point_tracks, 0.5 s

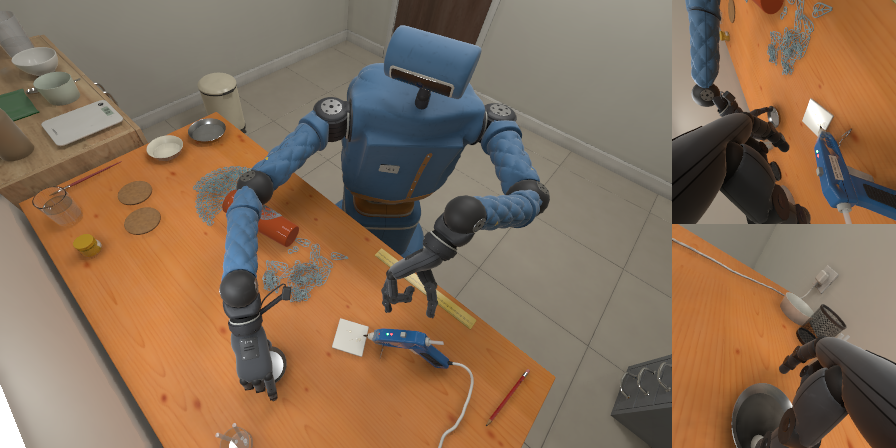R -152 330 693, -2 68 74, 22 72 -66, 55, tips 16 -3 123, 28 93 125, 6 44 75, -13 40 67. L 147 174 647, 3 99 11, 96 0 -30, 46, tips 17 -4 123, 27 -88 125, 6 -44 74, -13 -40 66. Camera 789, 5 -59 -81
0: (256.5, 352.8, 0.605)
1: (264.2, 356.4, 0.717)
2: (266.8, 391.7, 0.668)
3: (0.016, -0.003, 0.123)
4: (0.028, 0.093, 0.125)
5: (0.006, 0.044, 0.075)
6: (-0.013, 0.040, 0.067)
10: (406.4, 250.3, 0.634)
11: (423.8, 309.3, 0.637)
12: (390.8, 306.8, 0.656)
13: (0.017, -0.004, 0.123)
14: (0.027, -0.088, 0.125)
15: (0.006, -0.044, 0.074)
16: (-0.013, -0.040, 0.066)

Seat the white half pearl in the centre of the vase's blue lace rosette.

0: (258.3, 357.9, 0.601)
1: (265.8, 361.7, 0.713)
2: (268.4, 395.7, 0.666)
3: (0.017, 0.000, 0.124)
10: (406.4, 250.4, 0.634)
11: (423.8, 309.4, 0.637)
12: (390.7, 306.9, 0.656)
13: (0.017, -0.003, 0.123)
14: (0.028, -0.088, 0.125)
